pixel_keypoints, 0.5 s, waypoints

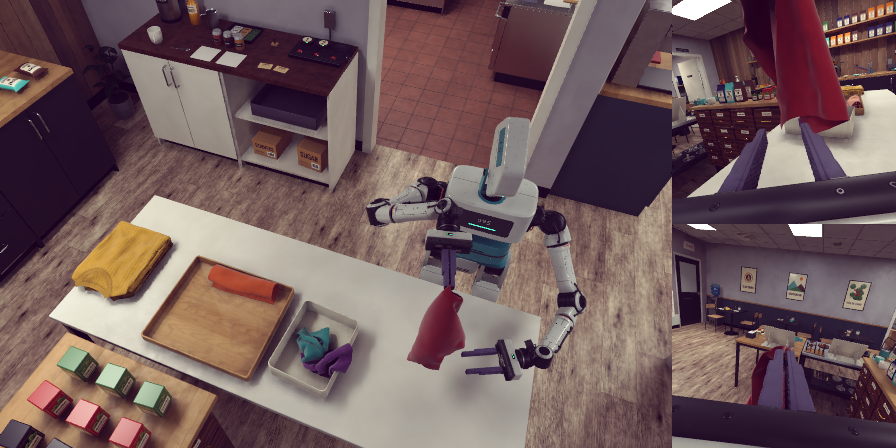R 314 168 1289, -12 82 -56, -99 -9 8, 4. L 447 472 1582, -100 7 -2, -7 -77 64, 50. Base. Camera 1721, -1 -64 -77

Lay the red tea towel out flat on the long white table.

R611534500618589499606587500 L635711496599699496602724500 B500500500
